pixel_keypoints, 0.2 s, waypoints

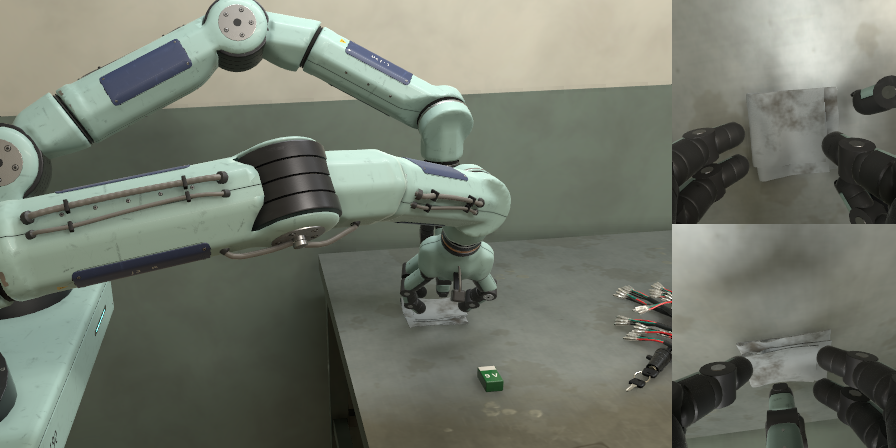R 178 126 1309, -3 57 82, -99 -12 4, 52, tips 0 -38 177, 15 37 178, -15 37 178. L 181 87 1376, 3 94 35, 1 35 -94, 63, tips 0 44 176, 15 -42 178, -15 -42 178. Camera 606, -3 -95 -32

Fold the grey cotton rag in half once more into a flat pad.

R616565511625623510585617510t500500500i500500500m500500500 L606484500607593507601570494t500489500i500511500m500511500
